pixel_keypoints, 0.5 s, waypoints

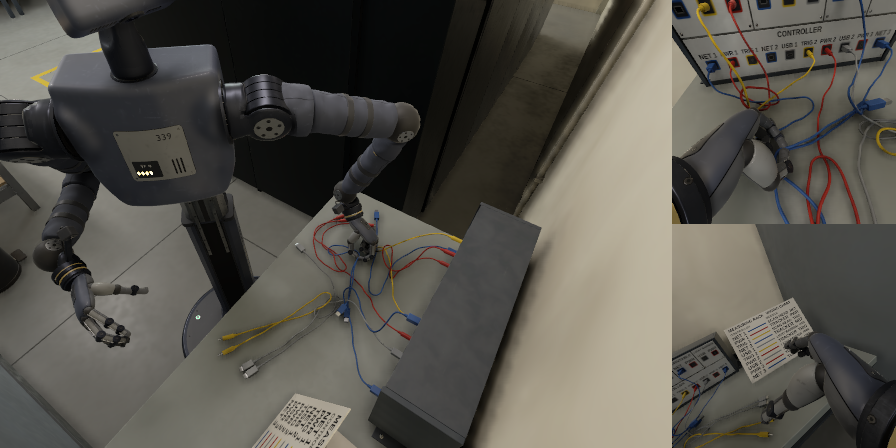R -433 188 784, 87 33 36, 8 63 -77, 96, tips 15 -12 123, 21 106 124, 4 106 125, -13 107 122, -28 104 102. L 72 116 1163, -24 90 35, -91 -34 24, 0, tips 17 -38 106, 19 -51 108, 7 -45 63, -10 -43 56, -22 -42 51. Base. Camera 979, 3 -64 -77

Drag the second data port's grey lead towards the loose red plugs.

R235608500t500500500i500500500m500500500r500500500l500500500 L533493487t504476482i506522481m500501500r500500500l501500500 B500500500
